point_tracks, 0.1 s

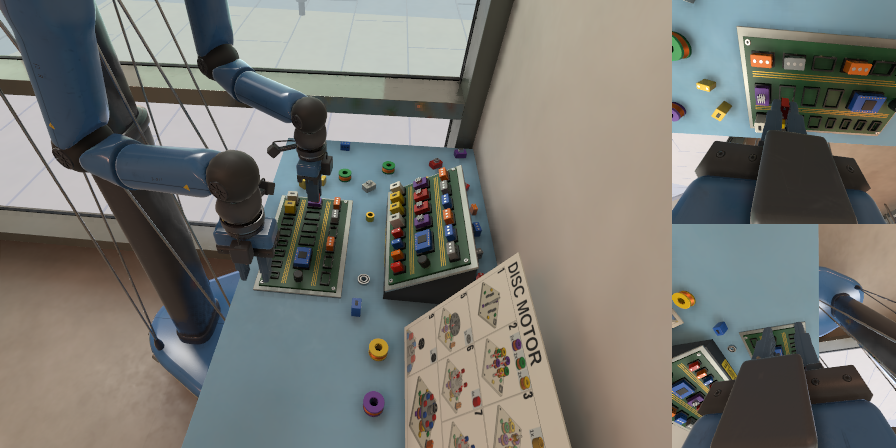R -147 88 745, 0 70 71, -99 -8 8, 30. L -54 -74 1015, 1 69 72, -23 70 -67, 11. Base. Camera 761, 0 -70 -72
0: (244.0, 225.1, 0.659)
1: (268.1, 271.9, 0.743)
2: (241.4, 269.6, 0.747)
10: (310.9, 154.0, 0.929)
11: (311.9, 197.3, 1.005)
12: (315.2, 189.2, 1.026)
base: (0.000, 0.000, 0.000)

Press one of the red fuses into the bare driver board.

0: (244.1, 225.0, 0.659)
1: (268.1, 271.8, 0.743)
2: (241.4, 269.4, 0.747)
10: (300.2, 161.9, 0.909)
11: (302.4, 204.2, 0.988)
12: (304.3, 198.7, 1.001)
